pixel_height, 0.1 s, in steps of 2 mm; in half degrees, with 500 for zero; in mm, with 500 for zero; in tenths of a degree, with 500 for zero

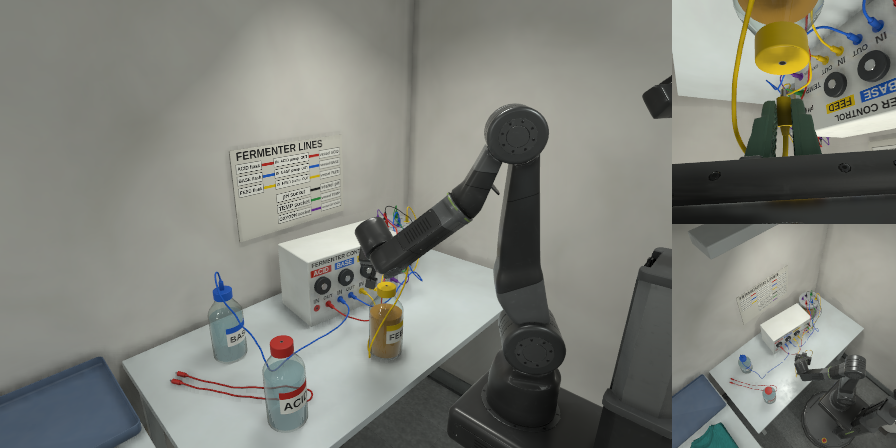R 126 500 1019, 21 70 68, -96 1 29, 12. Base. Camera 1537, -1 33 94, 100 3 0

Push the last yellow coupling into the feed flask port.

R385269518500500500488 B500500500
